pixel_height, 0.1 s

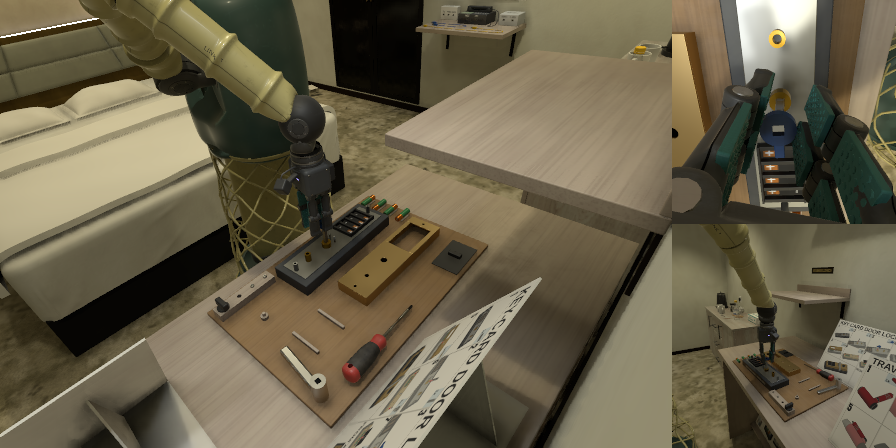R -87 497 665, 0 100 -1, -51 0 86, 27. Base. Camera 620, -6 61 79, 100 9 0

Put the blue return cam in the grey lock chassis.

R316221119501502500490 B500500500
